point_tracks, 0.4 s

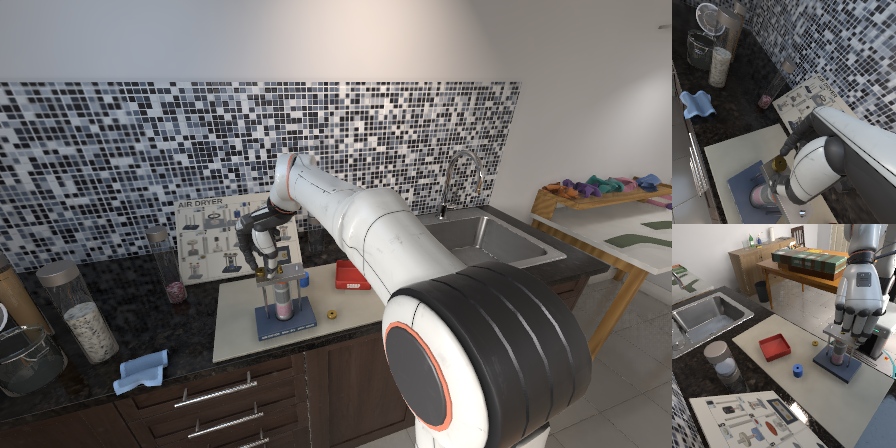R -189 112 703, 0 89 45, -78 -28 56, 22, tips 21 37 177, 22 97 178, 9 62 105, -14 58 93, -30 56 84. Camera 618, 0 -89 -46
0: (254.0, 224.9, 0.649)
1: (265.6, 270.2, 0.691)
2: (255.4, 264.2, 0.714)
3: (0.021, 0.037, 0.177)
4: (0.022, 0.097, 0.178)
5: (0.009, 0.062, 0.105)
6: (-0.014, 0.058, 0.093)
7: (-0.030, 0.056, 0.084)

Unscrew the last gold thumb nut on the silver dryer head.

0: (253.2, 225.0, 0.646)
1: (261.6, 271.6, 0.685)
2: (258.4, 262.7, 0.718)
4: (0.022, 0.096, 0.178)
5: (0.009, 0.062, 0.106)
6: (-0.014, 0.057, 0.094)
7: (-0.030, 0.056, 0.085)
